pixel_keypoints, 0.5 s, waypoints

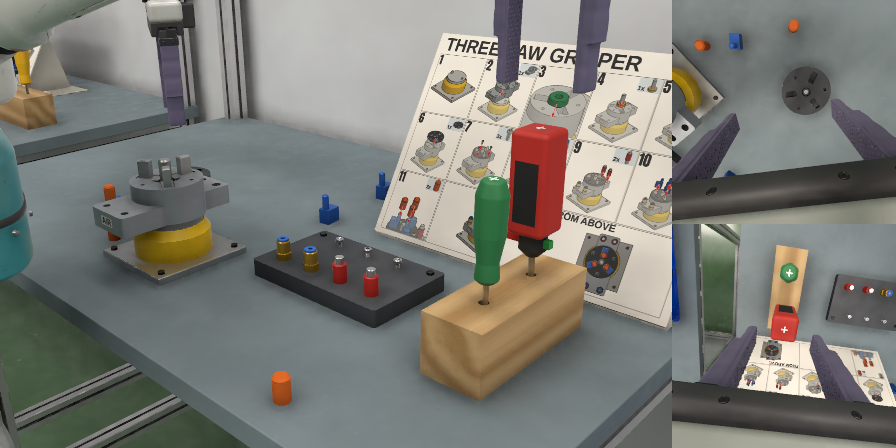R 196 -141 710, 3 93 37, -70 -24 67, 70. L -255 -182 1186, 3 93 37, -26 -35 90, 122. Base. Camera 414, -3 -93 -37

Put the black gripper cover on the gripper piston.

R716106500751283500666267500 L333233542323333530360356551 B500500500
